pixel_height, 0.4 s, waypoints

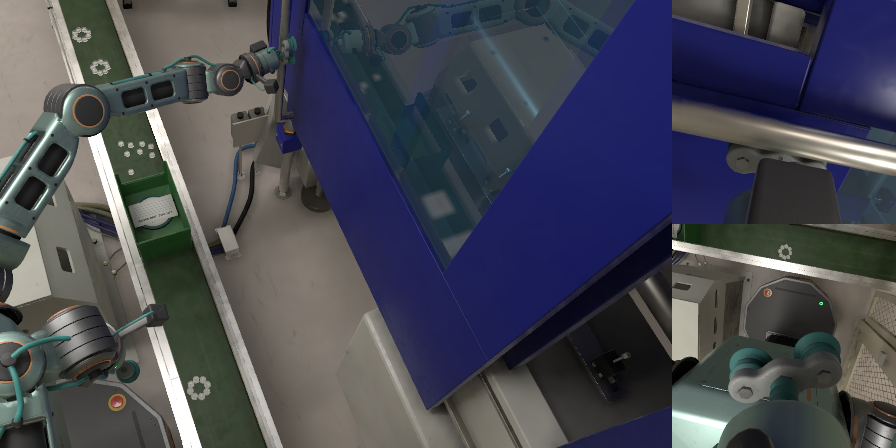R -193 937 255, 4 99 17, 74 9 -67, 40. L 55 1122 1048, 81 0 58, 0 -100 0, 40. Camera 1723, 12 88 47, 99 -13 0

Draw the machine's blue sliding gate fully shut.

R115356786500500500500 L291049600500500500500
